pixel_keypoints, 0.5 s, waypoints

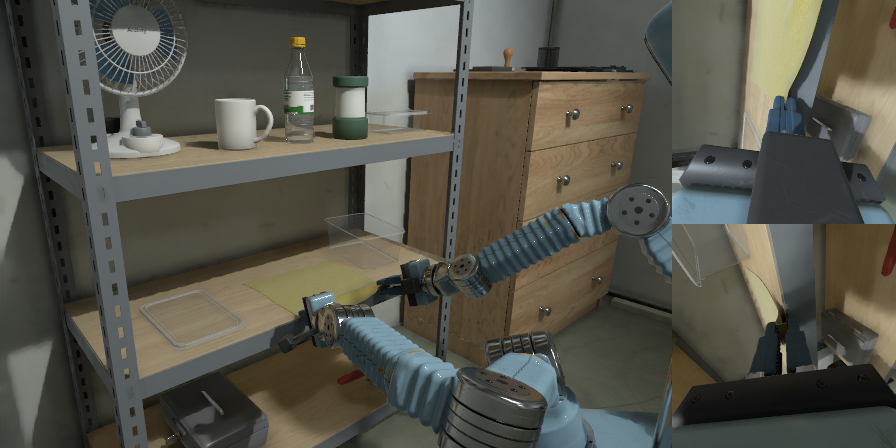R 115 147 1154, -72 18 67, 23 97 -1, 12. L -60 190 1015, -36 9 93, 23 97 -1, 2. Camera 942, 0 -96 -29

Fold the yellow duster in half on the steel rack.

R594591494548572490551599495 L490642500472640500470629500
